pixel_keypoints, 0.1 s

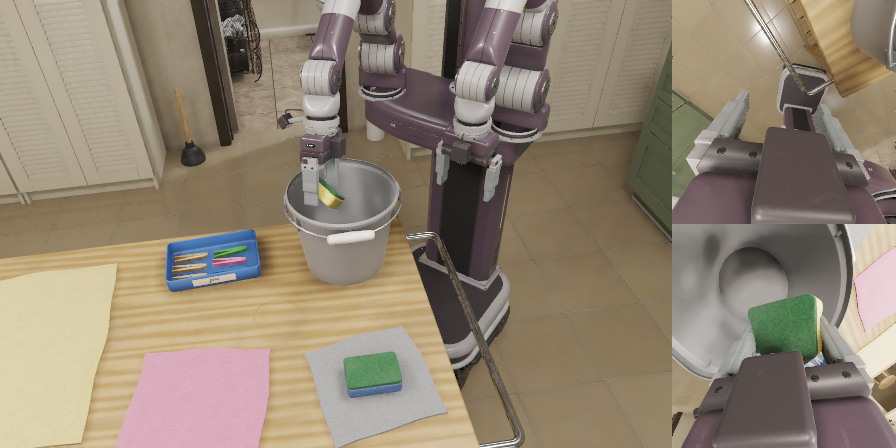R -29 -66 1143, 0 91 41, -39 37 -84, 85. L 262 -79 1147, 5 77 63, -79 -36 50, 94. Camera 1658, -5 -77 -63

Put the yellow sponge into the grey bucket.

R495392519499458522485488527 L633363500603427500653454500
